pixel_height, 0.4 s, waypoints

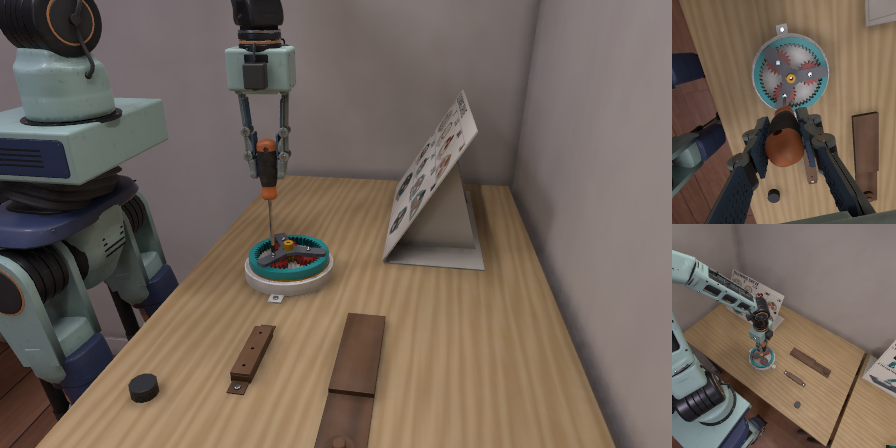R -114 245 772, 0 100 0, 99 0 -10, 31. Base. Camera 466, 0 42 91, 100 1 0

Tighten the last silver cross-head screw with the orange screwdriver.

R265163222501398500489 B500500500
